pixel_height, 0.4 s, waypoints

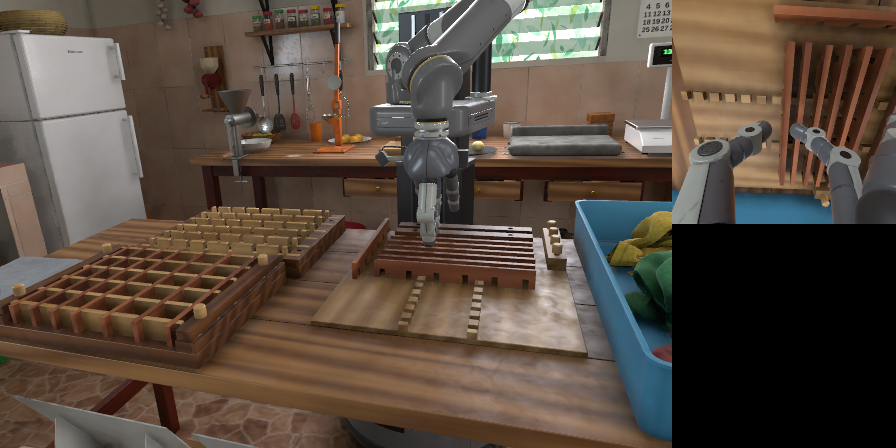R 163 301 876, 0 100 0, 32 0 95, 23, tips 0 -28 176, 30 125 157, 0 18 178, -30 124 157. Base. Camera 418, -2 30 95, 100 6 0

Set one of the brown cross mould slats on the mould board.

R450246083500500500488t500508498i500497502m500493497r500499502 B500500500
